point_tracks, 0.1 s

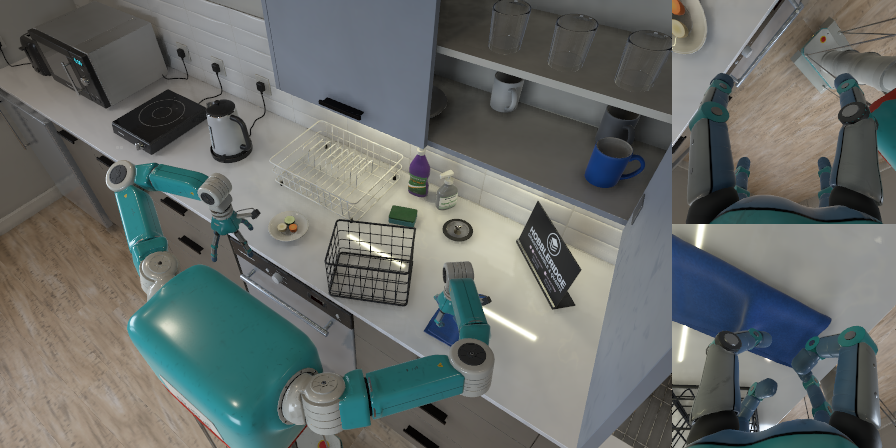R 333 275 1433, 7 67 74, -81 47 -35, 42, tips 0 -27 121, 19 0 91, 0 29 123, -19 0 91. L -304 55 1444, 6 67 74, 78 43 -46, 126, tips 0 73 123, 73 0 123, 0 -73 123, -73 0 123. Camera 1326, -6 -67 -74
0: (453.3, 293.9, 1.344)
1: (456.7, 311.4, 1.444)
2: (441.0, 322.8, 1.422)
3: (0.000, -0.027, 0.121)
4: (0.019, 0.000, 0.091)
5: (0.000, 0.029, 0.123)
6: (-0.019, 0.000, 0.091)
10: (222.4, 213.5, 1.356)
11: (249.2, 252.8, 1.411)
12: (215.3, 230.8, 1.478)
13: (0.000, 0.073, 0.123)
14: (0.073, 0.000, 0.123)
15: (0.000, -0.073, 0.123)
16: (-0.073, 0.000, 0.123)

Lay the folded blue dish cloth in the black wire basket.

0: (451.9, 299.1, 1.348)
1: (453.5, 314.7, 1.451)
2: (441.6, 329.2, 1.422)
10: (222.4, 213.6, 1.356)
11: (249.2, 252.8, 1.411)
12: (215.3, 230.8, 1.478)
